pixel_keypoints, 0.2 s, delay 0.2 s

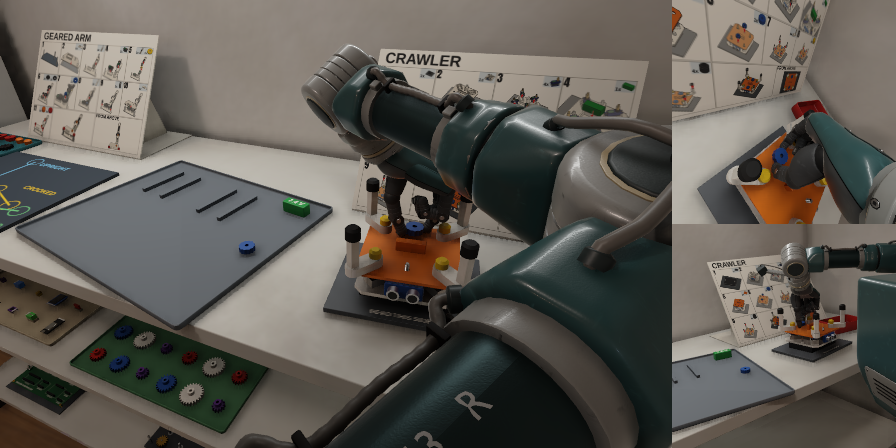R 112 2 561, 1 85 53, 99 -10 13, 12, tips 15 28 124, 15 65 125, 6 44 74, -10 40 65, -21 39 59. Camera 377, -1 -85 -53

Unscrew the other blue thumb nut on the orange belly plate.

R586380502573504495582497508t501517495i502486495m500500495r500500496l501501496
